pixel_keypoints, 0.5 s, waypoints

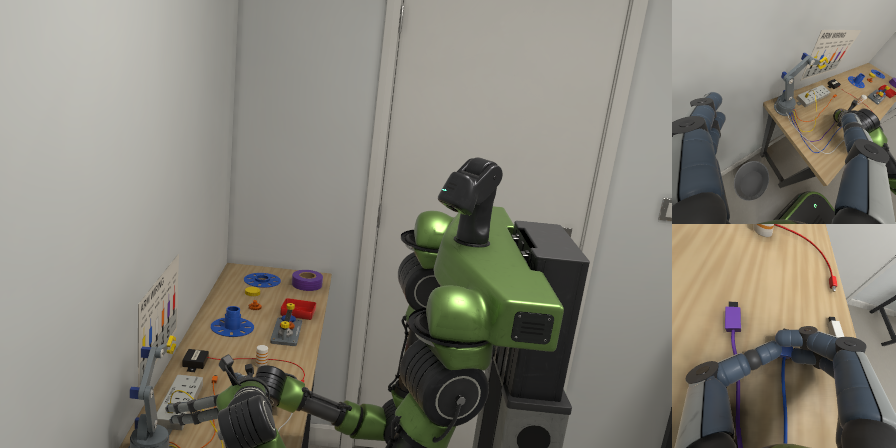R -190 473 1897, 16 33 93, 96 -28 -7, 1, tips 0 -11 127, 12 1 129, -12 14 130. L -240 321 1343, -67 11 74, 68 -30 66, 126, tips 0 75 145, 12 -74 147, -12 -74 147. Base. Camera 1046, 9 -95 -30

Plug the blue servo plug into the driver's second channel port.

R408697494416730484420728486t500514491i500491495m500486493 L408759500 B500500500
